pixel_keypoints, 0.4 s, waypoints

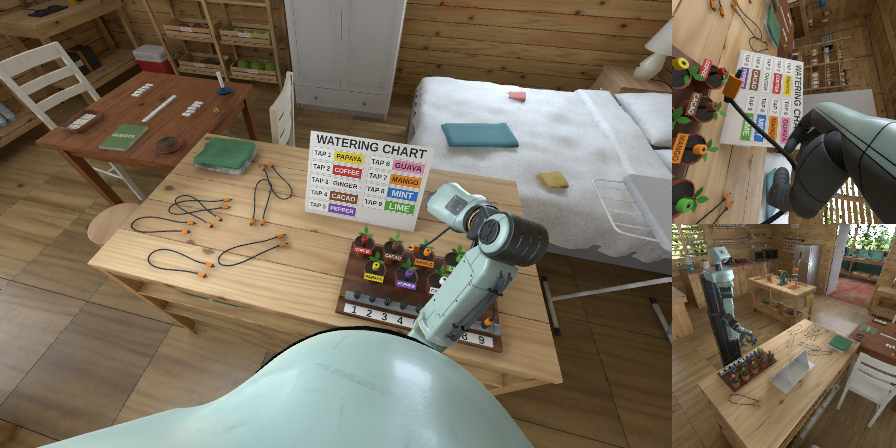R 287 -21 663, 49 8 87, -64 -64 43, 13, tips 23 34 128, 23 80 130, 8 53 89, -14 49 80. Base. Camera 1628, 0 -61 -79

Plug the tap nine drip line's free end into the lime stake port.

R608476505619491506611481501t499501500i499500500m500500500r500500499 B500500500
